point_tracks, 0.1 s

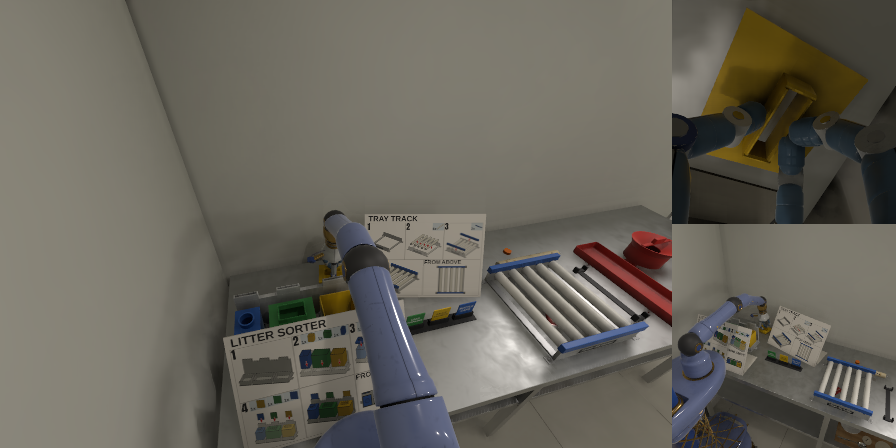R -12 168 1050, -4 70 71, -4 -72 70, 13, tips 0 -21 145, 6 9 141, -6 9 141. Base. Camera 828, 0 -79 -61
0: (332.8, 247.4, 0.965)
1: (332.0, 271.3, 1.039)
2: (331.7, 264.1, 1.062)
3: (0.000, -0.021, 0.145)
4: (0.006, 0.009, 0.141)
5: (-0.006, 0.009, 0.141)
base: (0.000, 0.000, 0.000)

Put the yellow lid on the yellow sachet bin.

0: (332.8, 246.8, 0.963)
1: (331.9, 269.4, 1.042)
2: (331.7, 265.0, 1.056)
3: (0.000, 0.000, 0.135)
4: (-0.007, -0.005, 0.129)
5: (0.007, -0.004, 0.130)
